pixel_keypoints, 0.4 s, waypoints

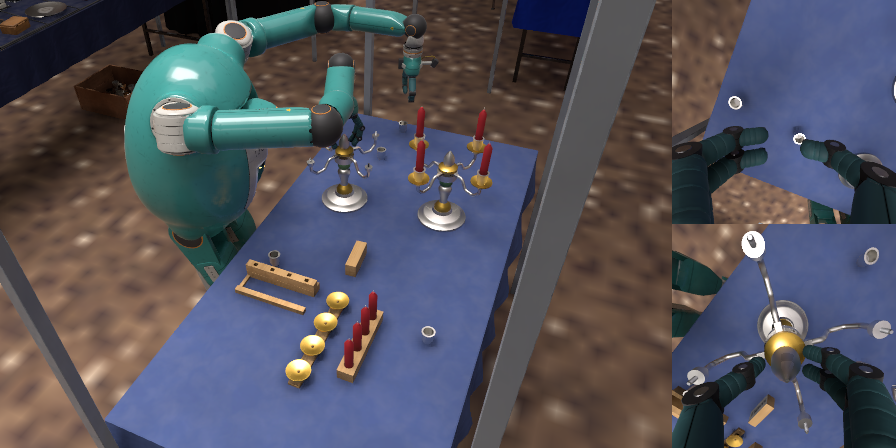R 23 -238 1651, 4 74 67, 92 -29 27, 40, tips 0 -29 146, 12 28 146, -12 28 146. L 240 -414 1857, 2 76 66, 1 66 -76, 30, tips 0 24 129, 12 -23 130, -12 -23 130. Base. Camera 1883, -2 -75 -66

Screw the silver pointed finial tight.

R506322500502383495511370504t500505500i500495500m500495500 L574258500573316498571303502t500501500i500500500m500500500 B500500500
